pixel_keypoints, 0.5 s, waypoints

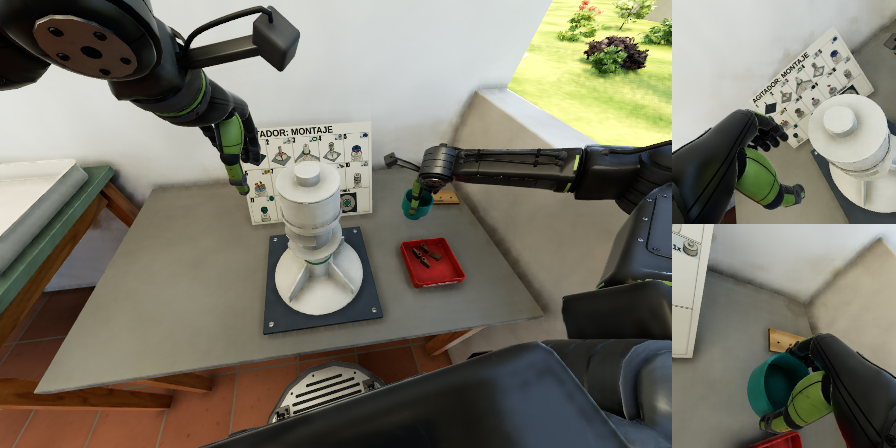R 240 -69 668, 0 64 76, 44 -69 58, 78, tips 16 1 126, 21 95 127, 4 93 125, -13 93 122, -27 94 107. L -134 -83 338, 0 64 77, 8 77 -63, 61, tips 15 -9 124, 22 -85 126, 4 -85 126, -12 -85 122, -28 -87 109. Camera 583, 0 -64 -77

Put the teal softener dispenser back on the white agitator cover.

R581354251568442282568411295t500531499i499487502m501484498r500500500l500500500 L223294346293470385319415394t500500500i500500500m500500500r500500500l500500500
